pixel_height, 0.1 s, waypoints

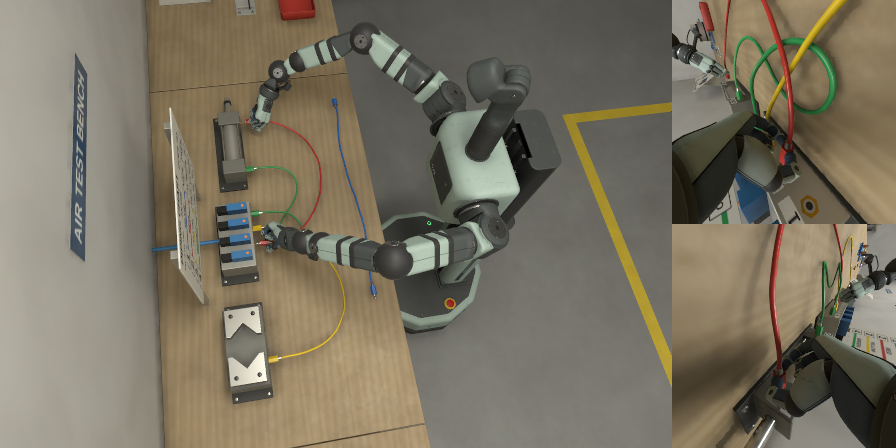R -193 1484 1001, -69 72 1, 16 17 -97, 4, tips 15 26 91, 16 49 92, 5 37 53, -8 37 47. L -123 1489 575, -63 74 -24, 16 -18 -97, 5, tips 14 -27 91, 15 -50 92, 6 -39 52, -9 -37 46. Base. Camera 1522, 6 92 40, 100 -6 0

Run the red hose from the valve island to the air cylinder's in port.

R248122037499501501496t502521486i504480485m500499502r500499501 L263243032500500500495t501489494i502510495m500500500r500500500 B500500500
